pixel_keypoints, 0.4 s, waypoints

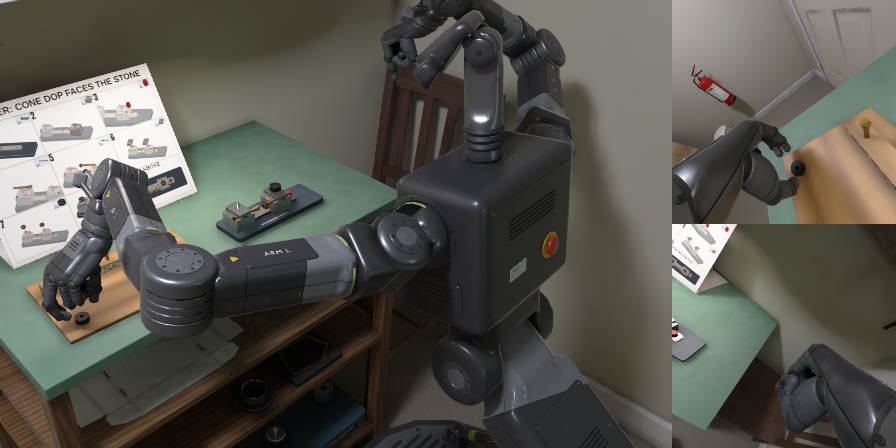R 131 -325 1501, -2 83 56, -72 -39 57, 0, tips 22 44 80, 18 48 125, 6 44 75, -10 40 66, -22 38 59. L -433 134 1155, -2 83 56, 69 -39 61, 38, tips 15 -20 124, 24 -73 125, 6 -73 125, -10 -40 66, -22 -39 60. Camera 810, 2 -83 -55

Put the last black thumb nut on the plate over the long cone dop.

R562195500562279500555275500t500500500i500501500m500499500r500500501l500500500 L234549517264621516230647514t500499500i500500500m500501500r500500499l500500499
